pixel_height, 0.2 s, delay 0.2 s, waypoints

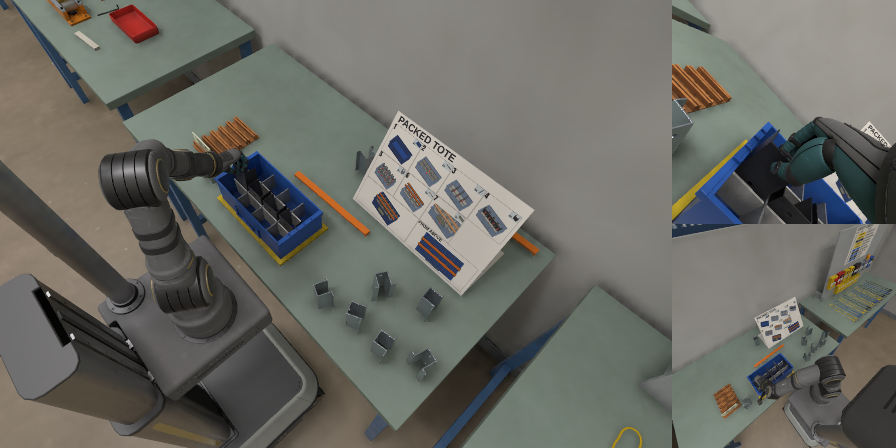R -269 905 736, 12 98 18, 68 -21 70, 0, tips 12 33 103, 17 44 105, 4 43 105. Base. Camera 1031, 0 85 52, 100 0 0

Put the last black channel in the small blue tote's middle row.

R239171116500499500501t501513495i500492496m500492496 B500499500
